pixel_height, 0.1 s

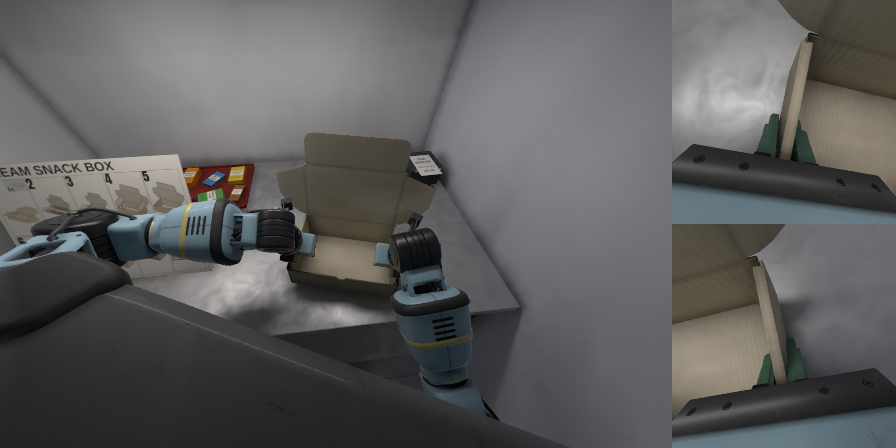R 150 518 304, 7 91 42, 99 0 -16, 9. L -97 517 344, 7 91 42, 99 0 -17, 16. Base. Head 18 50. Camera 548, 0 76 64, 100 0 0

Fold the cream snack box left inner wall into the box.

R392261030500501500499 L301247030500500500493 B500500500 E500500
